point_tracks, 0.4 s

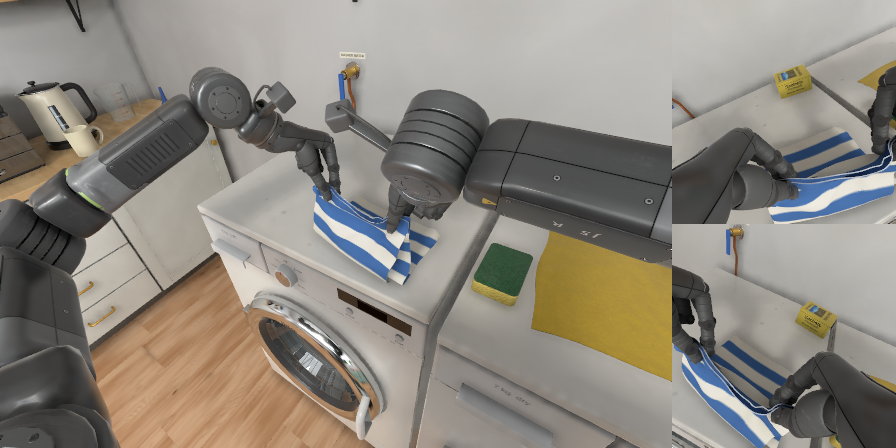R 88 -4 479, -19 64 74, 55 -56 62, 0, tips 14 40 125, 24 50 126, 8 52 126, -10 43 56, -22 42 51. L -12 -59 554, 34 84 42, -64 53 -56, 0, tips 16 -39 127, 25 -52 126, 9 -52 128, -10 -43 56, -22 -42 51. Head 36 32. Camera 425, -9 -77 -63
0: (426.2, 157.0, 0.389)
1: (391.0, 224.4, 0.472)
2: (396.7, 217.0, 0.485)
3: (0.014, 0.040, 0.125)
4: (0.024, 0.050, 0.126)
5: (0.008, 0.052, 0.126)
6: (-0.010, 0.043, 0.056)
7: (-0.022, 0.042, 0.051)
10: (301.8, 121.7, 0.504)
11: (324.5, 191.8, 0.549)
12: (332.0, 186.3, 0.560)
13: (0.016, -0.039, 0.127)
14: (0.025, -0.052, 0.126)
15: (0.009, -0.052, 0.128)
16: (-0.010, -0.043, 0.056)
17: (-0.022, -0.042, 0.051)
head: (0.634, 0.552)

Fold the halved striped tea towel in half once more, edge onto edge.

0: (434.9, 155.2, 0.415)
1: (399.4, 220.8, 0.495)
2: (404.7, 214.0, 0.508)
3: (0.017, 0.061, 0.117)
4: (0.021, 0.041, 0.122)
5: (0.005, 0.041, 0.120)
7: (-0.021, 0.041, 0.052)
10: (317.2, 121.1, 0.535)
11: (335.5, 188.9, 0.575)
12: (342.5, 184.3, 0.587)
13: (0.017, -0.065, 0.117)
14: (0.021, -0.040, 0.122)
15: (0.005, -0.038, 0.120)
16: (-0.010, -0.043, 0.055)
head: (0.632, 0.552)
